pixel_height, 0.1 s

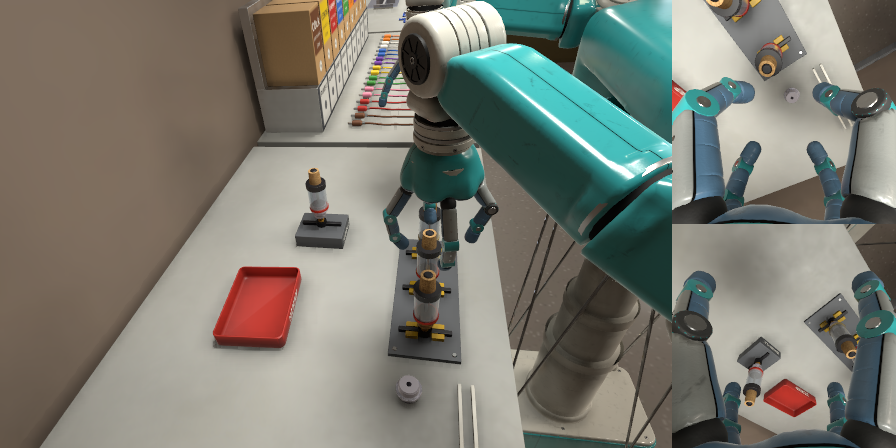R 129 308 726, 0 100 0, -16 0 -99, 126, tips 0 -73 123, 72 0 123, 0 72 123, -72 0 123. L 88 326 365, 0 100 0, 100 0 1, 66, tips 0 39 123, 40 0 123, 0 -40 123, -40 0 123. Base. Camera 564, -6 63 78, 99 10 0

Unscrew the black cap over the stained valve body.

R421099257 L433235229501518500501t500500500i500500500m500500500r500500500 B500500500
